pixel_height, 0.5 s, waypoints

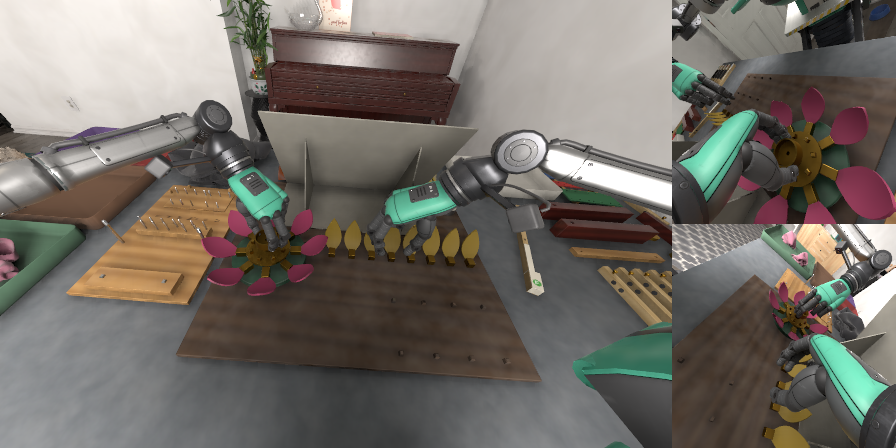R 127 314 262, 0 100 0, -99 0 12, 33, tips 15 23 125, 24 71 126, 6 71 125, -10 40 66, -21 40 59. L -123 350 307, 1 100 1, -81 0 59, 38, tips 15 -20 124, 24 -73 125, 7 -73 125, -10 -43 56, -22 -42 51. Base. Camera 431, 4 70 71, 100 -6 0

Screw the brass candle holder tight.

R394247116500500500501t500499500i500500500r500500499l500500500 L265237079499500500503t500502500i500498500m500498500r500500500l501501501 B500500500
